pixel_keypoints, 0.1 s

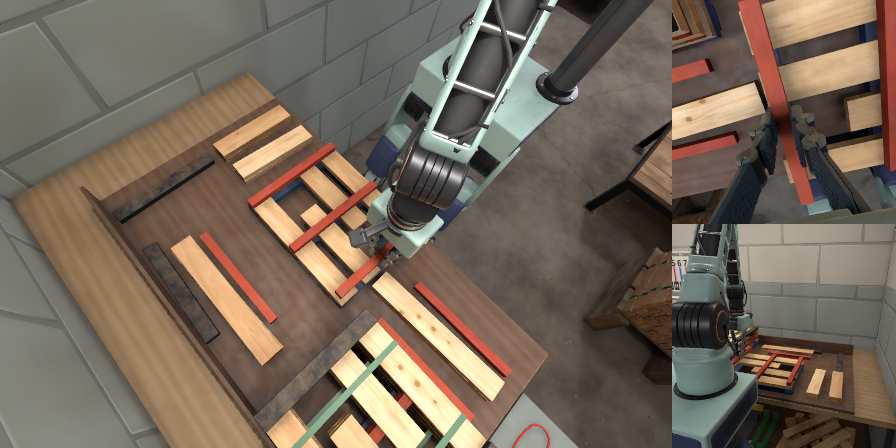R 90 55 657, -8 41 91, -68 -69 25, 17. Base. Camera 1535, 8 -42 -91

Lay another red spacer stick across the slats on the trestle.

R561507505550550505540535502 B500500500
